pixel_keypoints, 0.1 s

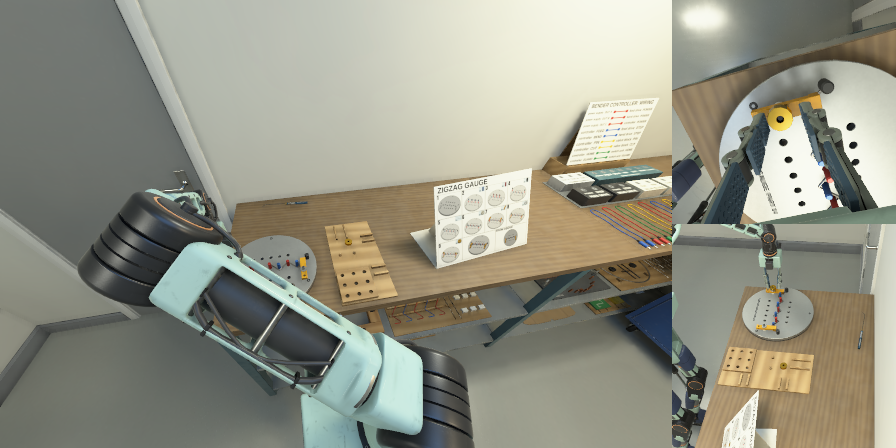R -344 157 740, 0 72 70, -20 -69 70, 39. Base. Camera 694, 0 -72 -69

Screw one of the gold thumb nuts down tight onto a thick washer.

R381534501394576514394563489 B500500500
